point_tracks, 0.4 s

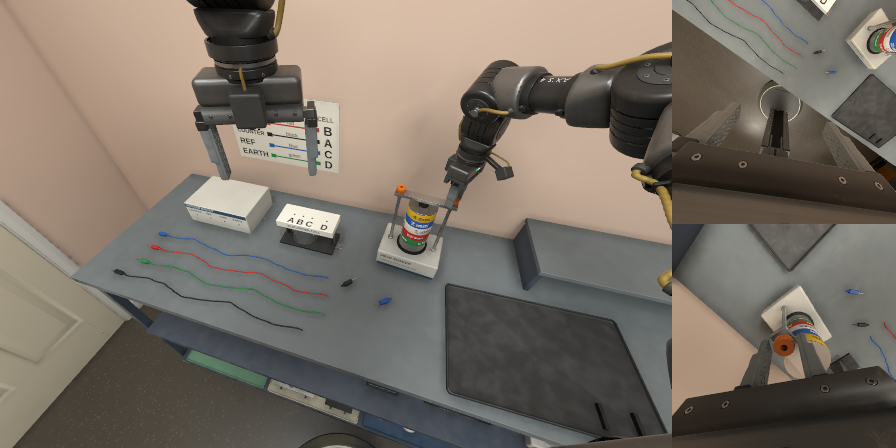R 312 -65 703, 0 70 72, -71 50 -49, 34. L -94 -79 371, 0 70 72, 100 -6 6, 110. Base. Camera 741, 0 -70 -72
0: (469.2, 159.0, 0.617)
1: (457.9, 193.8, 0.717)
2: (447.7, 203.2, 0.690)
10: (247.4, 71.1, 0.285)
11: (314.2, 163.9, 0.375)
12: (220.1, 168.4, 0.367)
base: (0.000, 0.000, 0.000)

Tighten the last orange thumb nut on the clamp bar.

0: (469.0, 158.9, 0.618)
1: (452.3, 194.6, 0.715)
2: (453.6, 202.6, 0.692)
10: (247.6, 71.4, 0.286)
11: (314.3, 164.2, 0.376)
12: (220.2, 168.7, 0.368)
